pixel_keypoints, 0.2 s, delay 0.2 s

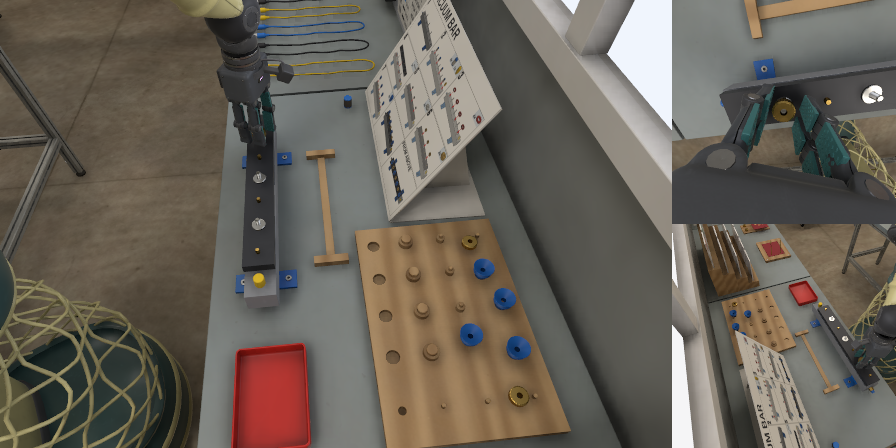R -155 -189 856, 3 61 80, -33 76 -56, 35. Camera 668, -3 -60 -80

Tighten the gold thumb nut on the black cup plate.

R410276499416344499427368500
